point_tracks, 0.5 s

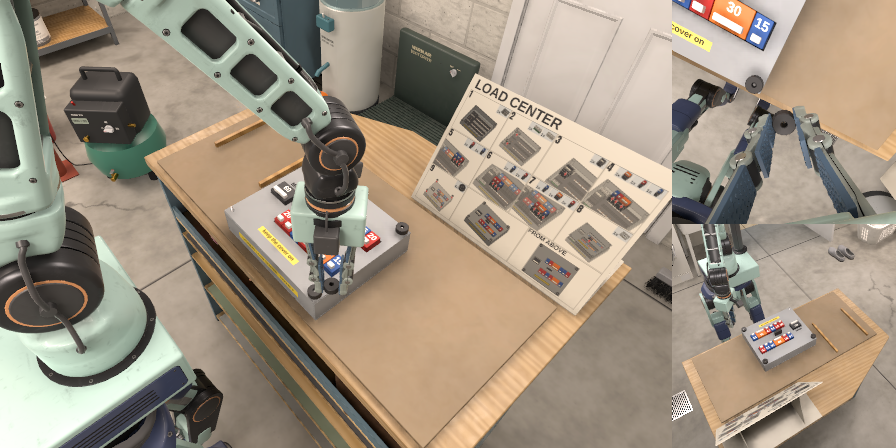R -7 88 718, 0 66 75, 99 8 -7, 24. Base. Camera 774, -1 -66 -75
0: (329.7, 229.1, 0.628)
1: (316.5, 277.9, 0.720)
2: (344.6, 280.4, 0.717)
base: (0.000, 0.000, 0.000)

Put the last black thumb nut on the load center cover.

0: (285.2, 190.5, 0.679)
1: (284.9, 247.7, 0.760)
2: (297.7, 235.4, 0.778)
